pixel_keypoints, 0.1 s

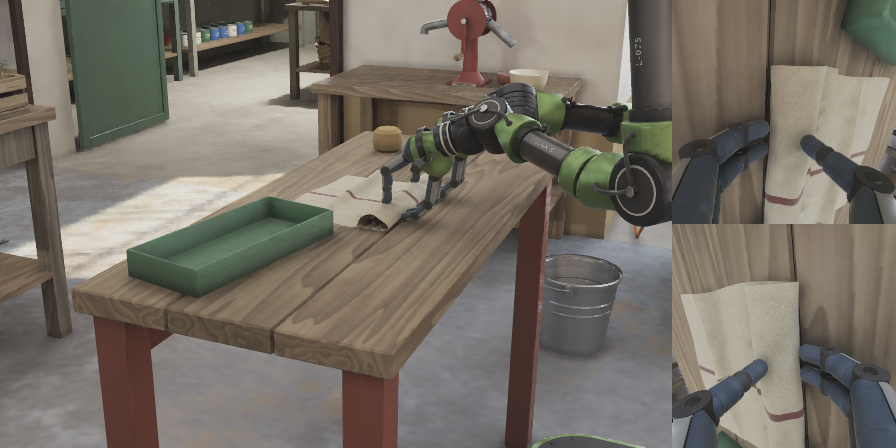R 179 -80 1694, -42 76 49, 79 57 -20, 30, tips 0 -24 144, 12 23 146, -12 23 146. L 116 -36 1567, -43 76 49, -79 -58 21, 30, tips 0 25 145, 12 -23 147, -12 -23 147. Base. Camera 511, -1 -94 -33

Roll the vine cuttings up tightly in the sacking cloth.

R619365500580429500598449501t500502500i500499500m500500500 L592393501551460501573483500t500500500i500499501m500500501 B500500500
